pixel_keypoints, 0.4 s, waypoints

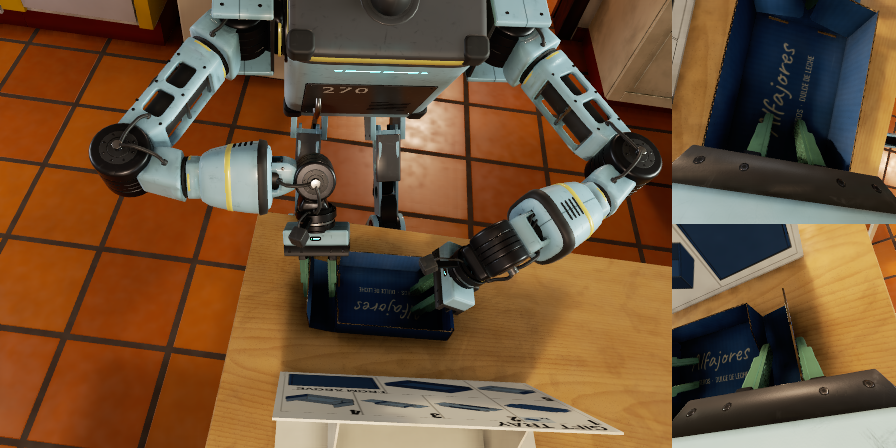R -29 116 1027, 3 94 34, -100 0 8, 34. L 150 138 1048, -50 48 72, 4 -82 57, 31. Base. Camera 942, 9 -57 -82

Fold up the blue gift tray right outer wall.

R486500495501595497473593495 L621575510579596511580636508 B500500500
